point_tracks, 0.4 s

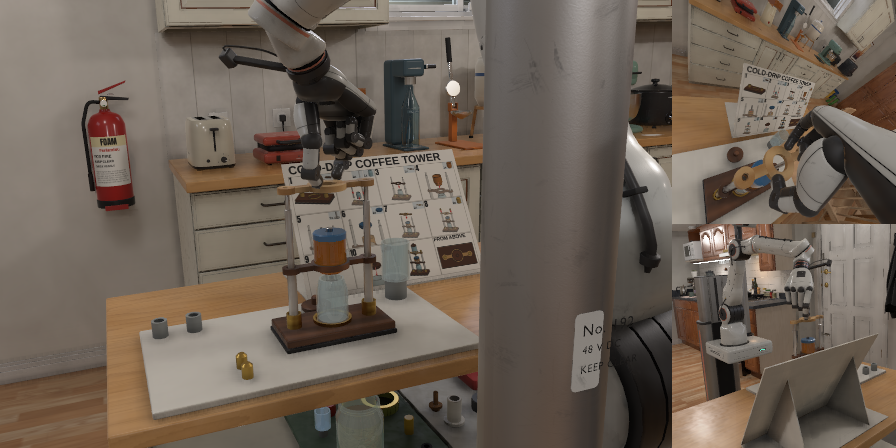R -14 -72 1017, 5 97 25, 45 -25 86, 31, tips 22 30 162, 22 103 164, 9 64 89, -15 61 79, -32 59 72. Camera 466, -4 -97 -25
0: (322.6, 106.3, 0.987)
1: (319.3, 182.6, 0.995)
2: (333.5, 176.8, 1.040)
3: (0.022, 0.030, 0.162)
4: (0.022, 0.103, 0.164)
5: (0.009, 0.064, 0.089)
6: (-0.015, 0.061, 0.079)
7: (-0.032, 0.059, 0.072)

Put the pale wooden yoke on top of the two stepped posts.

0: (323.8, 116.3, 0.991)
1: (322.6, 191.3, 1.005)
2: (332.6, 186.9, 1.037)
3: (0.023, 0.045, 0.158)
4: (0.024, 0.089, 0.159)
5: (0.009, 0.064, 0.090)
6: (-0.015, 0.062, 0.079)
7: (-0.031, 0.059, 0.072)
